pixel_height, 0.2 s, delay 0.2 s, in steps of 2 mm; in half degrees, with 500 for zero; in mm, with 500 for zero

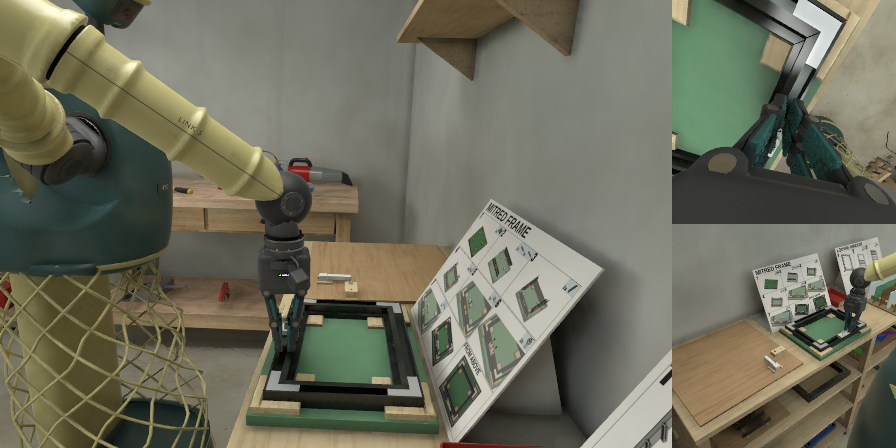R -76 363 657, 0 100 0, -99 0 -12, 8. Camera 1294, 1 25 97, 100 -3 0

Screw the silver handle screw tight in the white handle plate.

R276332466500598501498
